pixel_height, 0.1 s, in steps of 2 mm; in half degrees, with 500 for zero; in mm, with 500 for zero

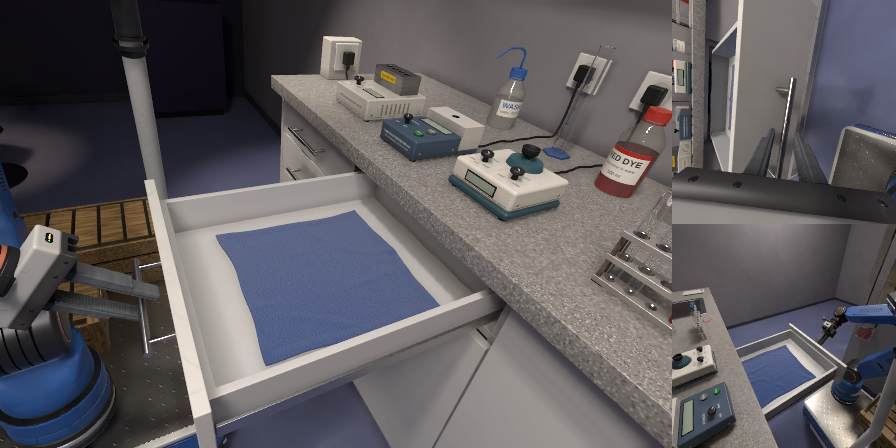R -245 459 395, 68 63 37, -56 78 -29, 34. Camera 1253, 6 58 81, 99 -11 0

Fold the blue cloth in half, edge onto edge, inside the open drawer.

R135301400499500501500
